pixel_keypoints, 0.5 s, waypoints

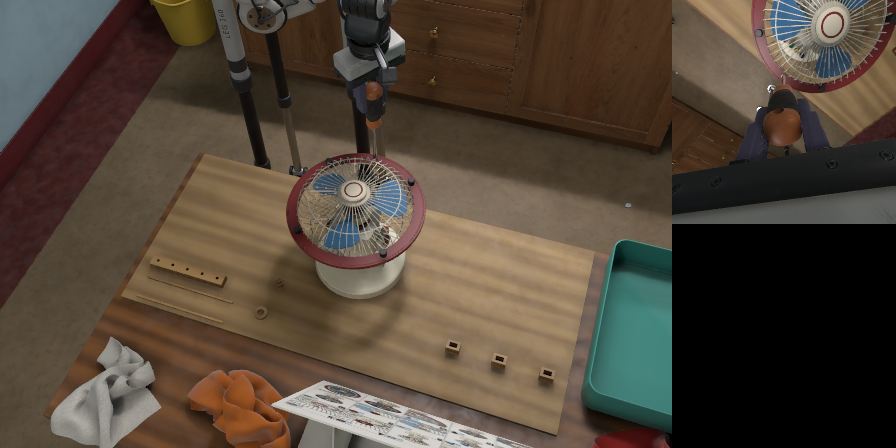R 62 -217 1250, 8 55 83, -84 48 -24, 31. Base. Camera 1297, -8 -56 -83

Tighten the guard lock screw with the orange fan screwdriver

R536232502538304501539317502 B500500500
